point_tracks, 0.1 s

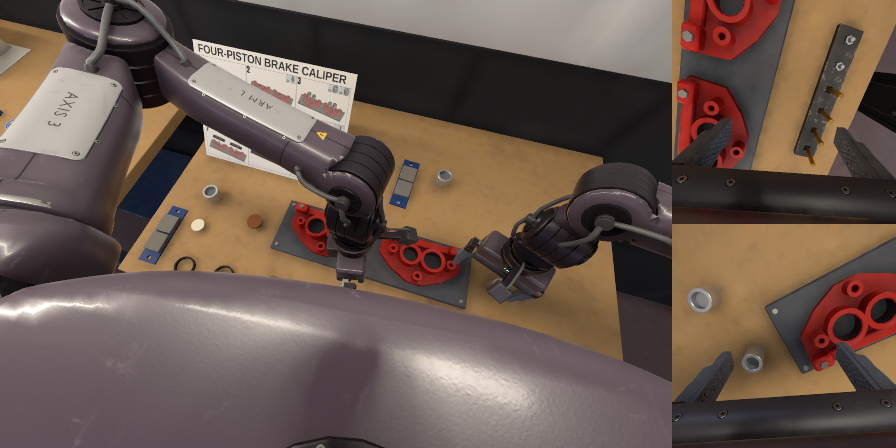R 304 108 570, 0 43 90, -76 -58 28, 110. L 34 87 573, 4 48 88, -12 87 -47, 110. Base. Camera 689, 0 -43 -90
0: (518.8, 257.0, 0.462)
1: (514.0, 296.8, 0.552)
2: (455.8, 256.2, 0.588)
10: (352.4, 240.5, 0.468)
11: (348.4, 297.0, 0.542)
12: (354.4, 237.0, 0.604)
base: (0.000, 0.000, 0.000)

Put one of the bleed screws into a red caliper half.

0: (518.7, 256.9, 0.462)
1: (513.9, 296.8, 0.552)
2: (455.8, 256.1, 0.588)
10: (349.8, 243.2, 0.471)
11: (343.2, 296.6, 0.550)
12: (352.4, 236.7, 0.607)
